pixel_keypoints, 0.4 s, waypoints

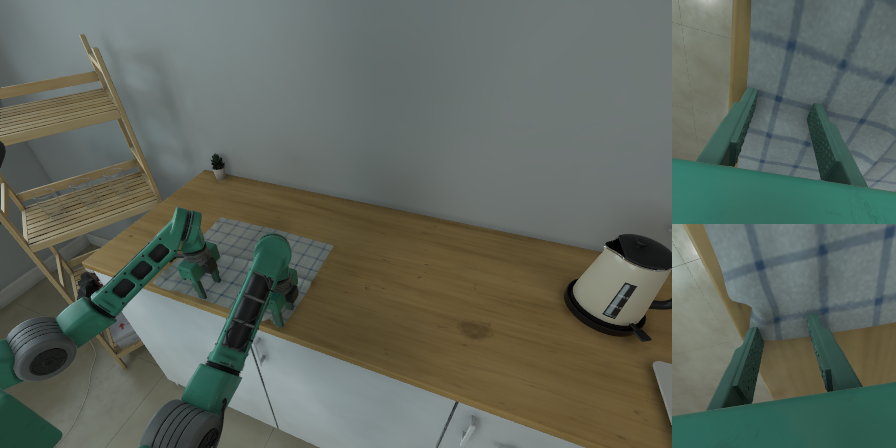R -140 252 939, 2 77 64, 37 -60 71, 48. L -373 191 1020, 3 77 63, 37 -60 71, 55. Base. Camera 1655, -3 -77 -63

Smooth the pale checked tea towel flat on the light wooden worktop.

R445596500445652503456626497 L363554503383582505365612499 B500500500
